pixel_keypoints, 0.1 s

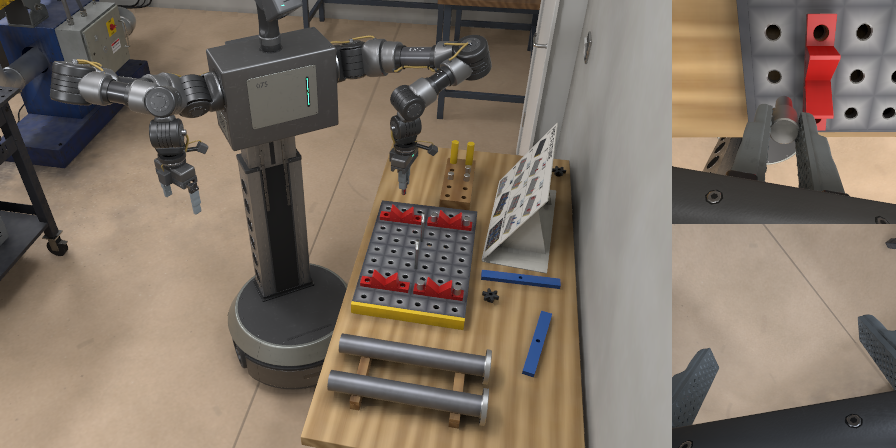R -409 -63 1767, 3 77 64, 76 40 -51, 110. L 213 -129 2076, 4 77 64, -45 58 -67, 20. Base. Camera 2238, -3 -77 -64

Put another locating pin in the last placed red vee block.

R338408500331450500362477500 L554404499552454502554449496 B500500500
